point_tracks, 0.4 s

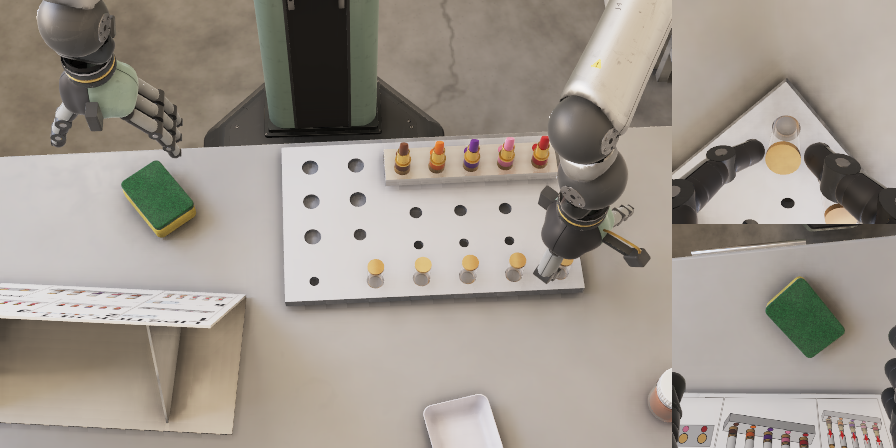R -279 -113 1391, 2 46 89, 100 -3 0, 126, tips 0 -75 145, 23 74 147, 0 74 147, -23 74 147. L 299 44 1428, 6 42 90, -67 69 -28, 25, tips 0 23 145, 23 -103 129, 0 -20 147, -23 -98 133. Base. Camera 2255, -2 -46 -89
0: (95.4, 80.1, 1.285)
1: (58.3, 136.1, 1.392)
2: (172.9, 132.2, 1.391)
3: (0.000, -0.075, 0.145)
4: (0.023, 0.074, 0.147)
5: (0.000, 0.074, 0.147)
6: (-0.023, 0.074, 0.147)
10: (576.9, 217.6, 1.320)
11: (553.0, 268.8, 1.422)
12: (574.2, 244.8, 1.434)
13: (0.000, 0.023, 0.145)
14: (0.023, -0.103, 0.129)
15: (0.000, -0.020, 0.147)
16: (-0.023, -0.098, 0.133)
base: (0.000, 0.000, 0.000)

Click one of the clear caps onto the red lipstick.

0: (95.3, 79.8, 1.284)
1: (58.2, 136.0, 1.391)
2: (172.8, 132.0, 1.391)
10: (576.2, 219.2, 1.324)
11: (557.5, 264.6, 1.429)
12: (568.6, 252.0, 1.436)
13: (0.000, 0.015, 0.144)
14: (0.023, -0.097, 0.134)
15: (0.000, -0.010, 0.145)
16: (-0.023, -0.099, 0.132)
